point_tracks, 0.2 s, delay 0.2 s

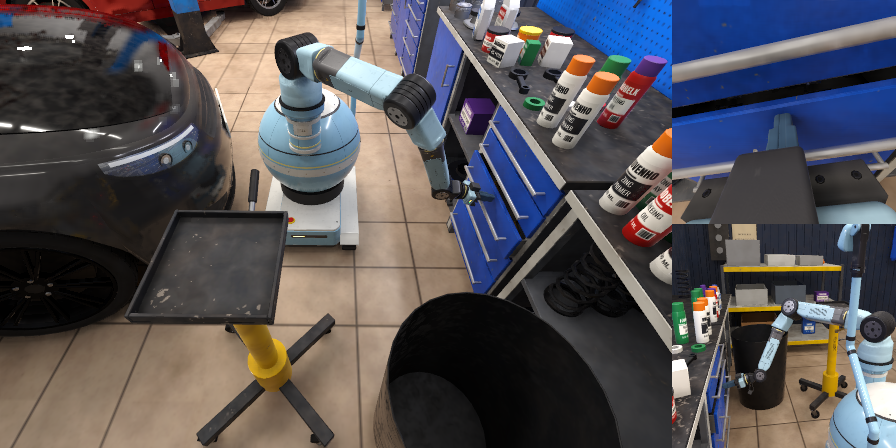R 632 -107 1256, 96 18 20, -1 76 -65, 0. Camera 967, 1 -65 -76
0: (463.4, 191.0, 1.232)
1: (488.3, 195.2, 1.263)
2: (489.8, 198.6, 1.250)

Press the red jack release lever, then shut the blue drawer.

0: (464.8, 190.7, 1.232)
1: (489.7, 194.9, 1.263)
2: (491.3, 198.3, 1.250)
